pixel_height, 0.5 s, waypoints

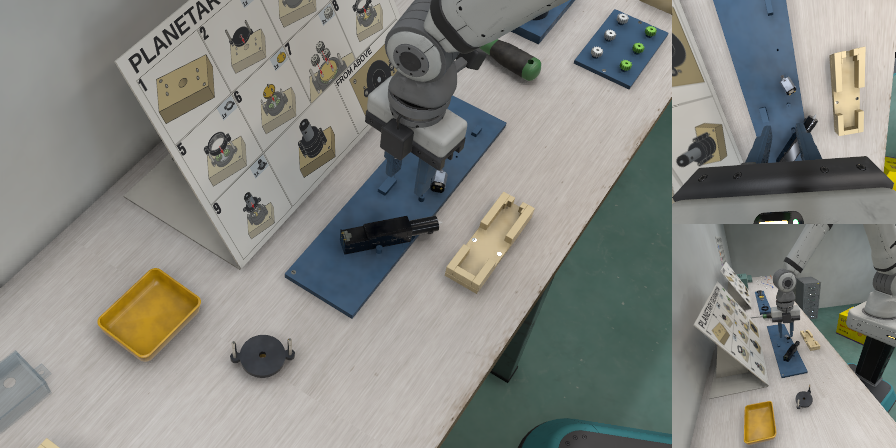R 118 882 716, 1 100 0, 75 -1 -66, 34. Base. Camera 955, 3 81 59, 100 -3 0

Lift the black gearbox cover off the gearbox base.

R358214065500550500500 B500500500
